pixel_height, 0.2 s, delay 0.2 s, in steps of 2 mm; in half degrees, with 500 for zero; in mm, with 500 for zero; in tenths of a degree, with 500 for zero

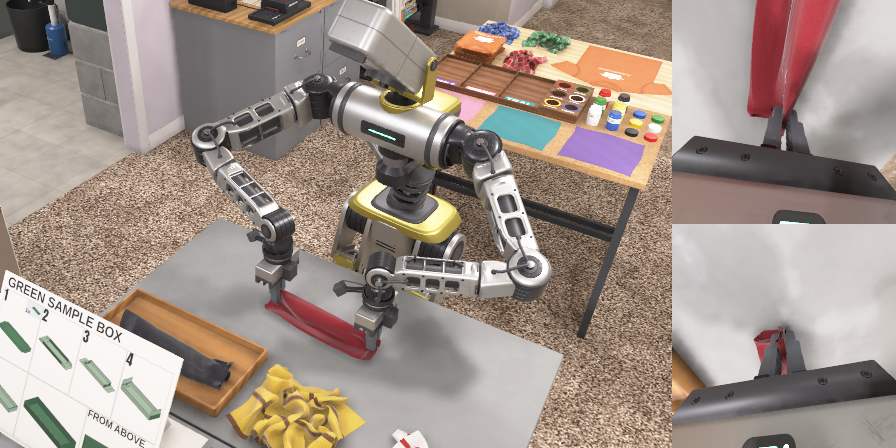R -85 1115 1213, -1 100 1, 52 0 86, 8. L 136 1114 1073, 0 100 0, 51 0 86, 8. Base. Camera 1952, 3 59 80, 100 -5 0

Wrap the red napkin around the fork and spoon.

R275287432500500500494 L372334433500500500501 B500500500
